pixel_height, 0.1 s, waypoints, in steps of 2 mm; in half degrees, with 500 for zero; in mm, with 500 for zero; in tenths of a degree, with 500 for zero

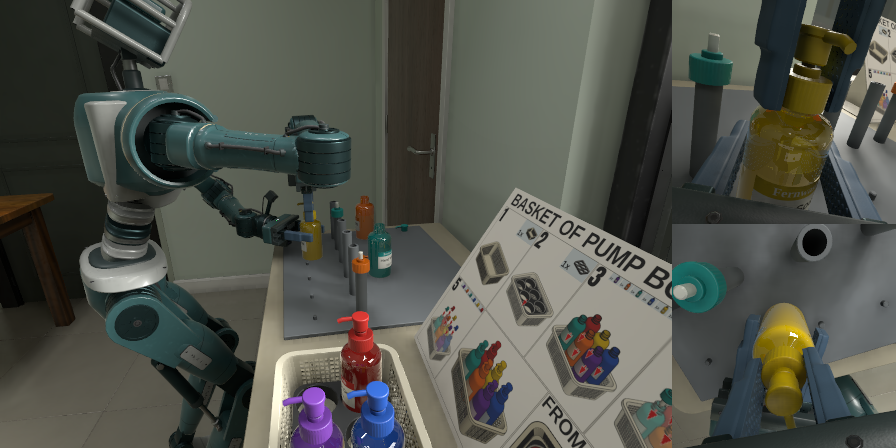R -78 297 905, 0 100 0, 2 0 -100, 31. L -70 346 901, 91 0 -42, -42 0 -91, 53. Base. Camera 1241, -1 34 94, 100 4 0

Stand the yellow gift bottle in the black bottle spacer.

R308213472500500500469 L313232448500500499527
